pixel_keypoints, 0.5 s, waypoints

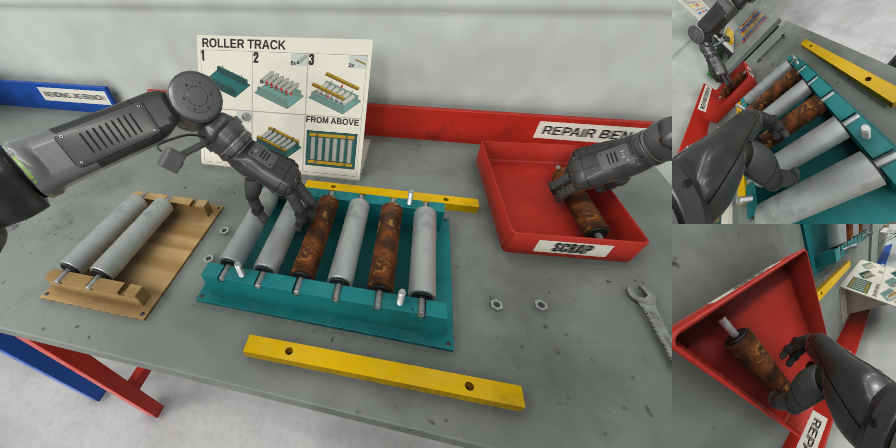R 490 -65 625, 36 25 90, -93 14 34, 52, tips 15 15 124, 24 84 125, 6 78 125, -10 40 65, -22 40 59. L -96 -9 551, 4 70 71, -98 -13 18, 54, tips 15 -14 124, 23 -79 126, 6 -86 125, -10 -40 65, -22 -39 59. Base. Camera 457, -3 -70 -71

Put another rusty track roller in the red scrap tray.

R778368398771412417728421416t500500500i500495500m500500500r500500501l501499501 L387372446388464454426471455t500500500i500499500m500506500r500500500l500500500 B500500500
